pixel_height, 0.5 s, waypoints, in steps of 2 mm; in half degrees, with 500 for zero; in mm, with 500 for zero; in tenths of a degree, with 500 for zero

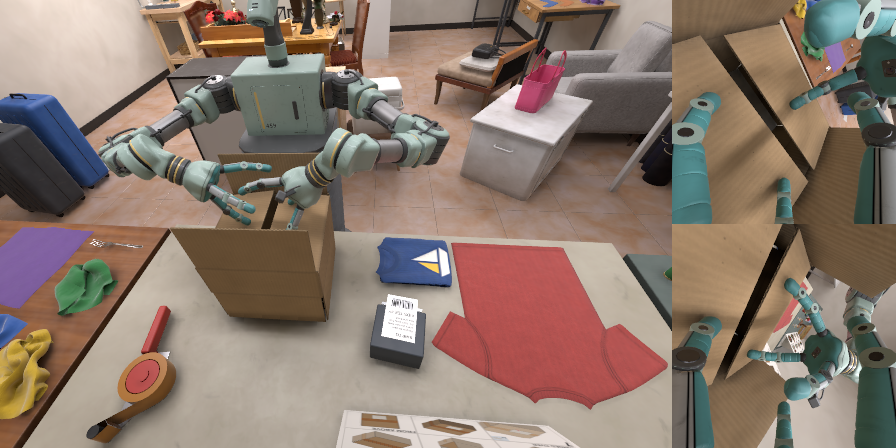R -221 436 526, 87 49 -7, 49 -87 -3, 142, tips 0 -81 147, 71 41 147, -71 41 147. L -183 473 523, -75 66 6, -65 -75 5, 142, tips 0 82 146, 71 -41 146, -71 -41 146. Base. Camera 1561, -5 71 70, 100 7 0

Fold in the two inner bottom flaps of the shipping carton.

R256204554501500503500t500498500i500500500m500500500 L273215536499500495499t500499501i500500500m500498500 B500499500
